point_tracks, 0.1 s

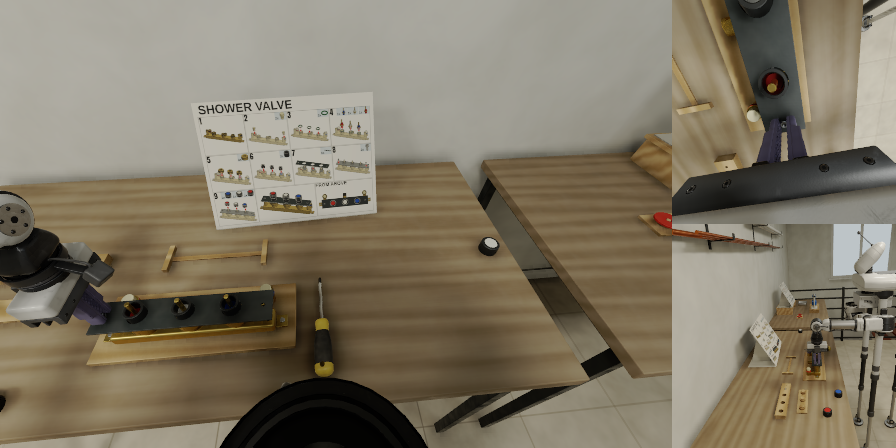R -398 149 487, -1 69 73, 12 72 -68, 9. Base. Head -6 47. Camera 558, 0 -68 -73
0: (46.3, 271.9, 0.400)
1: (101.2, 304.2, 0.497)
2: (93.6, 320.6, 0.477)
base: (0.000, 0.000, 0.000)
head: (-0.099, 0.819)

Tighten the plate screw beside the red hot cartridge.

0: (46.0, 272.0, 0.400)
1: (100.0, 306.8, 0.494)
2: (94.5, 318.0, 0.480)
